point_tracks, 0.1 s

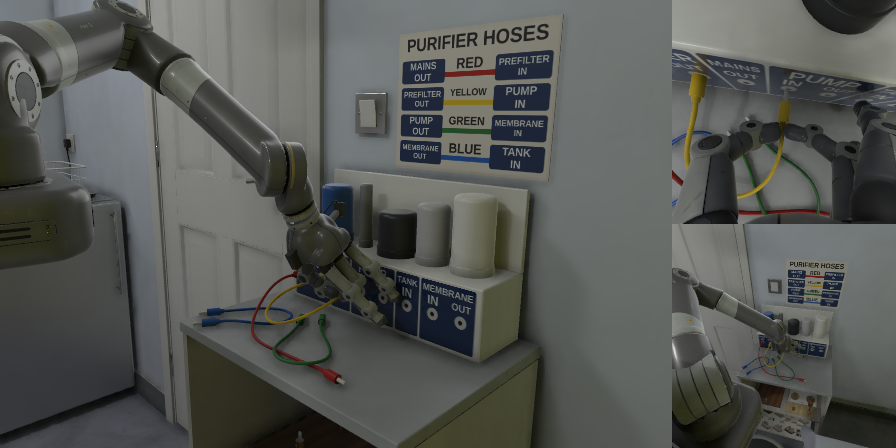R 10 136 969, 36 81 47, 75 4 -66, 1, tips 0 -15 158, 30 98 175, 0 10 161, -30 106 171. Camera 394, 0 -98 -21
0: (316.0, 245.5, 0.913)
1: (336.2, 295.7, 0.976)
2: (344.8, 297.3, 0.962)
3: (0.000, -0.015, 0.158)
4: (0.030, 0.098, 0.175)
5: (0.000, 0.010, 0.161)
6: (-0.030, 0.106, 0.171)

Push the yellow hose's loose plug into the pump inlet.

0: (317.7, 245.1, 0.916)
1: (338.0, 295.3, 0.978)
2: (346.2, 296.8, 0.965)
3: (0.000, -0.011, 0.156)
5: (0.000, 0.003, 0.157)
6: (-0.030, 0.110, 0.168)
